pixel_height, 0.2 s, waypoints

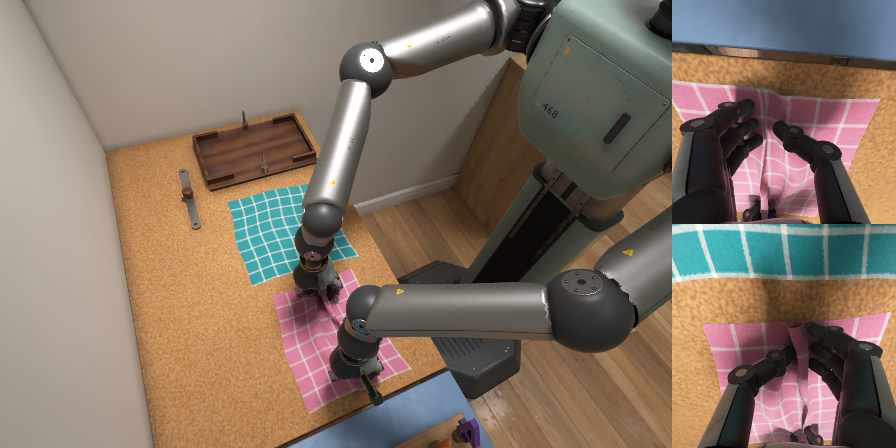R 6 884 433, 1 100 1, 91 -1 40, 15, tips 0 6 140, 23 34 147, 0 38 146, -23 36 146. L 88 884 246, 1 100 1, -91 1 -40, 16, tips 0 -4 141, 23 -41 147, 0 -37 147, -23 -32 146. Base. Camera 903, 6 81 59, 100 -7 0

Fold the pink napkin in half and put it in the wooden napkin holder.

R312292019500500500495t500503500i500497500m500498500r500497500 L347372019500500500493t500496499i500504499m500504499r500504499 B500500500
